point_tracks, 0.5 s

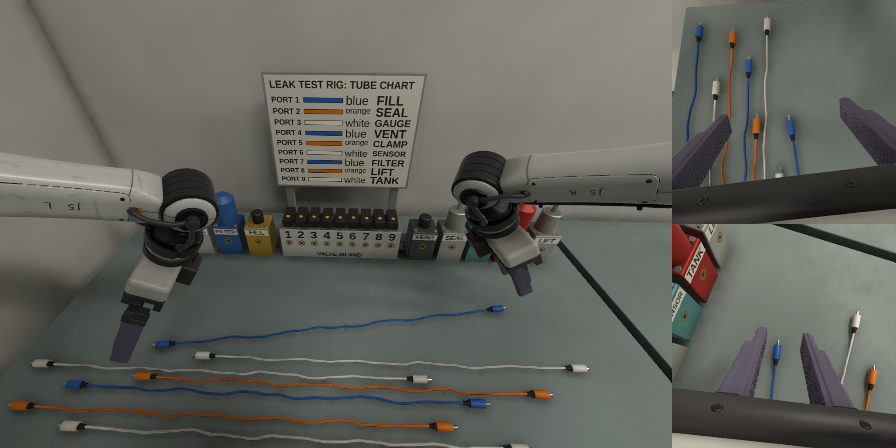R 335 101 534, 54 62 57, 12 61 -78, 40. L -320 149 473, -54 69 48, -8 -61 79, 128. Base. Head 0 38. Camera 516, 0 -79 -62
0: (500.7, 239.3, 0.465)
1: (505.0, 265.2, 0.557)
2: (524.5, 289.8, 0.510)
10: (159.8, 268.8, 0.416)
11: (159.3, 278.9, 0.531)
12: (118.8, 357.0, 0.415)
base: (0.000, 0.000, 0.000)
head: (-0.001, 0.665)

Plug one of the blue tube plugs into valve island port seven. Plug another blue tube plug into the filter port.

0: (491.3, 252.9, 0.486)
1: (498.9, 278.4, 0.572)
2: (512.8, 297.3, 0.536)
10: (170.3, 280.5, 0.439)
11: (163.6, 295.9, 0.539)
12: (137.8, 352.6, 0.453)
head: (0.001, 0.665)
